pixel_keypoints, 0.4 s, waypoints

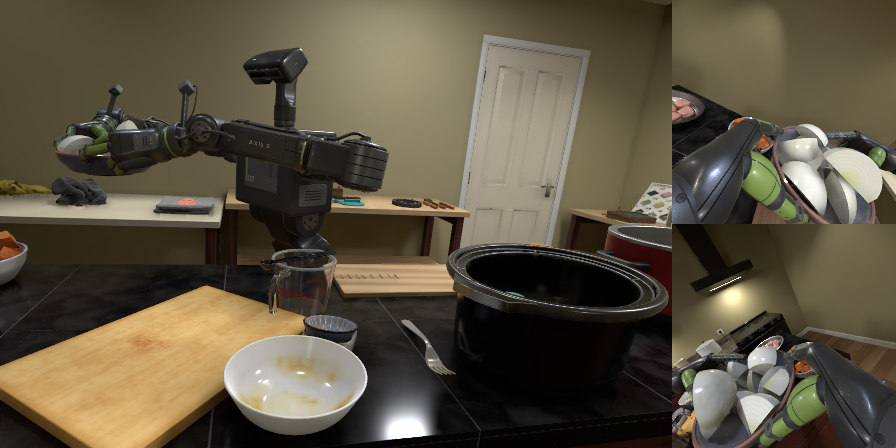R -558 -169 945, 62 62 -48, -65 6 -76, 96, tips 14 -15 122, 24 103 125, 6 106 125, -10 40 66, -21 39 59. L -446 -137 838, -65 24 72, 73 -3 68, 96, tips 14 16 121, 23 -109 123, 6 -106 125, -9 -40 66, -21 -39 60. Base. Camera 325, 8 -97 -22

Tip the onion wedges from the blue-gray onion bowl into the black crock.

R245350496286391493235385498t511530506i498500500m504487502r500500499l500500500 L300363509312400507254393515t505492502i499504501m504527500l500500500 B498502504
